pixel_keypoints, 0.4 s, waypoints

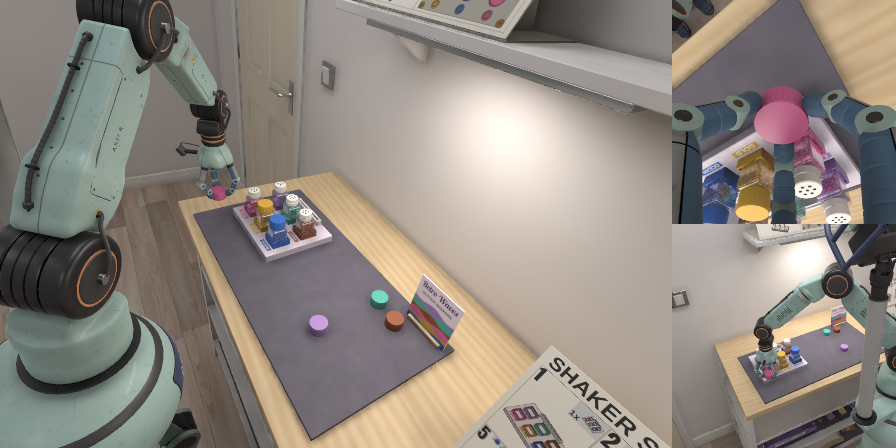R -339 -97 1032, -11 79 60, 53 -46 71, 36, tips 0 -28 146, 21 12 146, -22 13 146. Base. Camera 685, 10 -79 -60

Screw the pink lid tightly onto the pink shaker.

R383386496386448499389438493t500516494i482489490m519488490 B500500500
